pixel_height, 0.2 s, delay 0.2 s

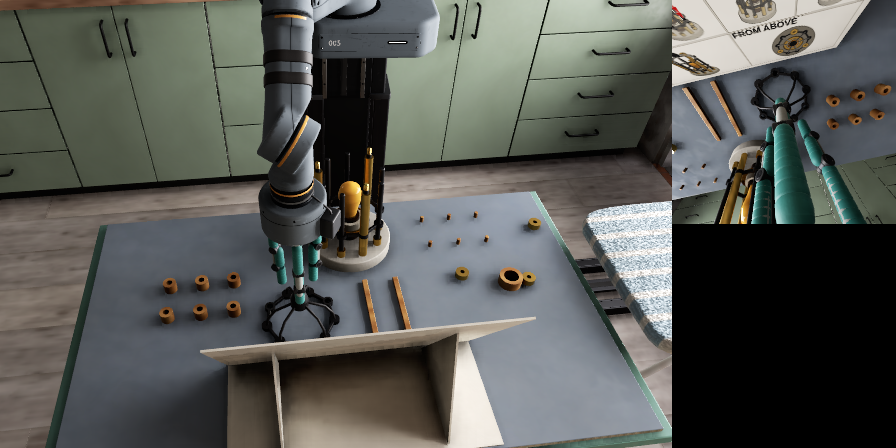R -59 748 644, 0 100 1, -79 1 -61, 46. Base. Camera 863, 0 69 72, 100 -1 0

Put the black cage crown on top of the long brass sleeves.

R297282112499500500500 B500500500
